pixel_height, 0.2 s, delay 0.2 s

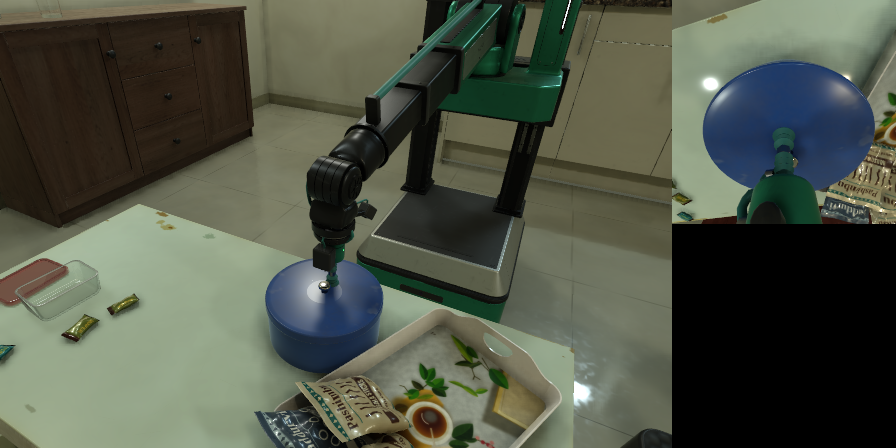R 2 457 551, 0 100 -1, 89 0 -46, 0. Camera 548, 1 52 85, 100 -2 0

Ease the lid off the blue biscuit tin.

R331283087501500500540
